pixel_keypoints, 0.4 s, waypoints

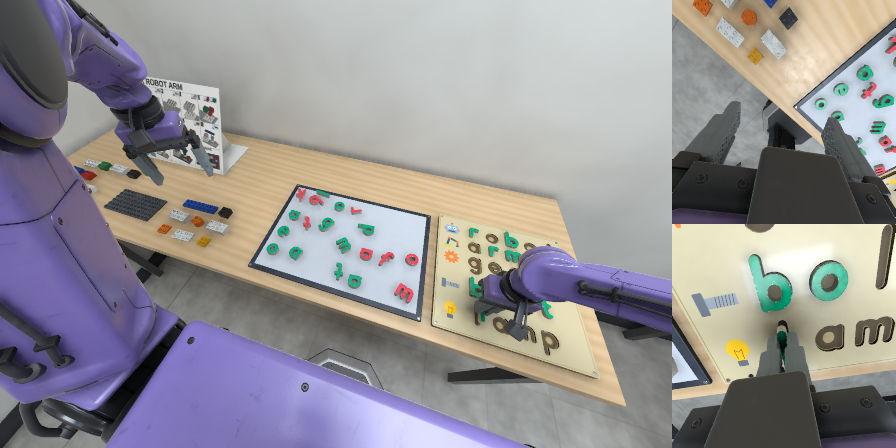R 362 205 551, 0 58 81, 95 26 -18, 9. L -337 -113 495, 0 59 81, 96 -23 17, 94. Base. Camera 603, 0 -59 -81

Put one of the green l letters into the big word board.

R675600514639623510648626513 L311345501
